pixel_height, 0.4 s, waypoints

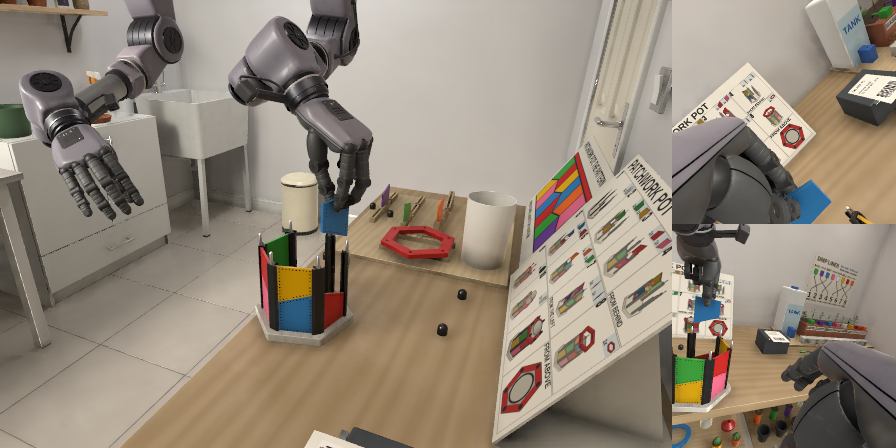R -324 243 658, 46 89 -2, 43 -24 -87, 96, tips 15 -12 123, 26 105 124, 5 106 125, -16 106 122, -40 102 103. L 6 208 573, 4 100 -5, -80 6 60, 0, tips 15 -39 124, 21 -52 126, 5 -54 125, -12 -43 56, -28 -40 51. Base. Camera 426, 1 39 92, 100 -2 0

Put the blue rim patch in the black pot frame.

R128198183t500500500i500500500m500500500r500500500 L334205210497498497501t503483494i499512495m500505498r500500500l500501501 B500500500
